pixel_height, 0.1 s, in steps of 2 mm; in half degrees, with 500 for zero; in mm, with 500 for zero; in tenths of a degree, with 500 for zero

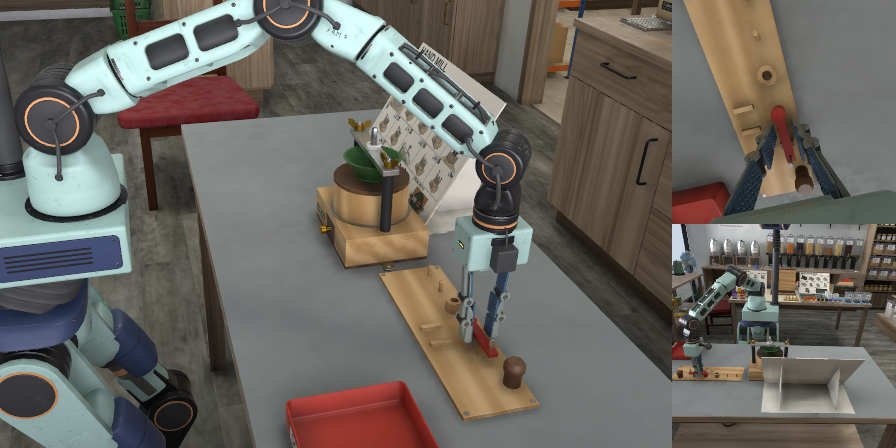R 234 679 897, 0 100 0, 96 0 27, 30. Base. Camera 1521, 1 49 87, 100 -2 0

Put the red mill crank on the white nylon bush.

R478324421500500500470
